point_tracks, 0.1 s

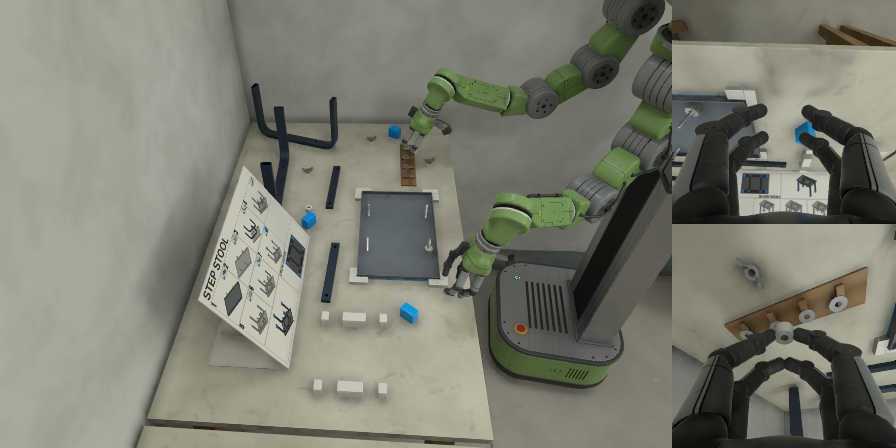R 243 -260 1579, -27 56 78, -44 65 -62, 16, tips 18 -15 147, 18 17 146, -18 6 143, -18 -6 143. L 287 142 1164, -30 65 70, -8 71 -70, 37, tips 18 27 147, 18 -27 146, -18 -26 147, -18 27 147. Base. Camera 1874, -4 -70 -71
0: (424.2, 117.4, 1.485)
1: (410.8, 141.1, 1.590)
2: (407.0, 147.2, 1.567)
3: (0.018, -0.015, 0.147)
4: (0.018, 0.017, 0.146)
5: (-0.018, 0.006, 0.143)
6: (-0.018, -0.006, 0.143)
10: (478.5, 251.6, 1.081)
11: (454.4, 291.3, 1.144)
12: (452.2, 272.4, 1.184)
13: (0.018, 0.027, 0.147)
14: (0.018, -0.027, 0.146)
15: (-0.018, -0.026, 0.147)
16: (-0.018, 0.027, 0.147)
base: (0.000, 0.000, 0.000)

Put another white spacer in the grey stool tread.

0: (424.3, 117.4, 1.485)
1: (410.2, 142.3, 1.585)
2: (408.0, 145.9, 1.572)
3: (0.018, -0.004, 0.142)
4: (0.018, 0.001, 0.140)
5: (-0.018, 0.002, 0.140)
6: (-0.018, -0.001, 0.140)
10: (478.8, 251.7, 1.080)
11: (454.7, 291.3, 1.144)
12: (452.4, 272.4, 1.184)
15: (-0.018, -0.026, 0.146)
16: (-0.018, 0.026, 0.146)
base: (0.002, -0.001, 0.004)
